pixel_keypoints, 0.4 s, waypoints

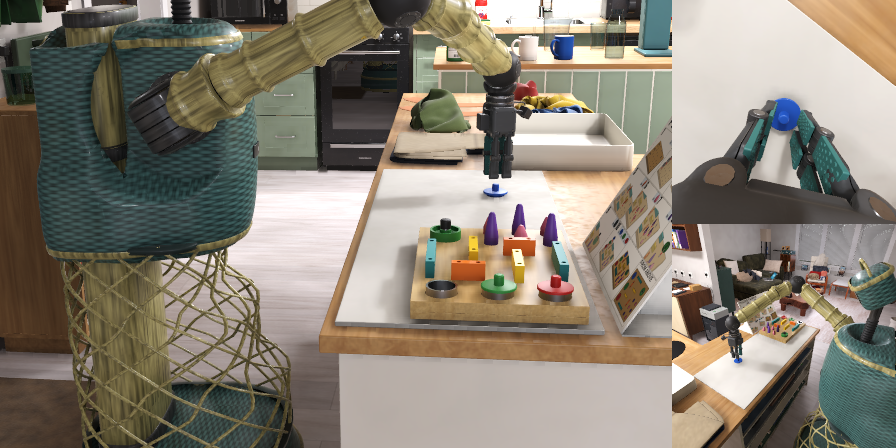R 373 -128 2033, 2 95 30, 14 29 -95, 30. Base. Camera 562, -2 -95 -30

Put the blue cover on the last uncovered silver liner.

R660359503655431503661439504 B500500500
